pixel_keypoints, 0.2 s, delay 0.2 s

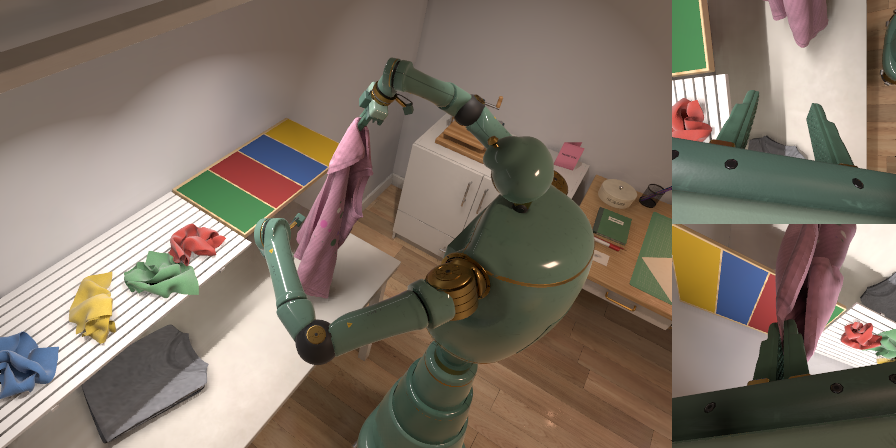R 70 -291 1394, -43 46 77, 0 86 -52, 3. L -162 78 1340, -5 26 97, 52 83 -19, 50. Base. Camera 2302, 8 -71 -70

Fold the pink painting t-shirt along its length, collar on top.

R544309502524344503524356500 L440524502449554501437523501 B499503506
